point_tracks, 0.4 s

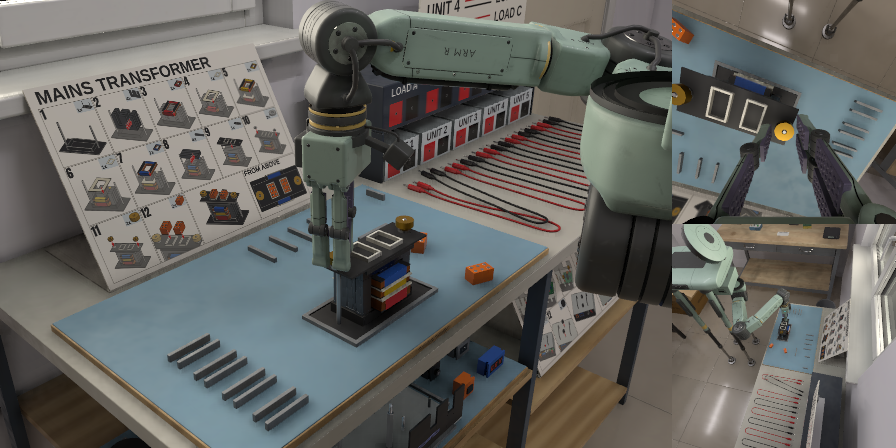R 3 26 820, 1 90 44, -37 41 -83, 31. Base. Camera 512, 0 -90 -44
0: (336.8, 150.0, 0.767)
1: (344.9, 235.6, 0.841)
2: (329.0, 254.2, 0.799)
base: (0.000, 0.000, 0.000)

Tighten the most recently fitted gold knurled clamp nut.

0: (336.6, 150.1, 0.767)
1: (336.9, 235.0, 0.843)
2: (337.4, 255.1, 0.797)
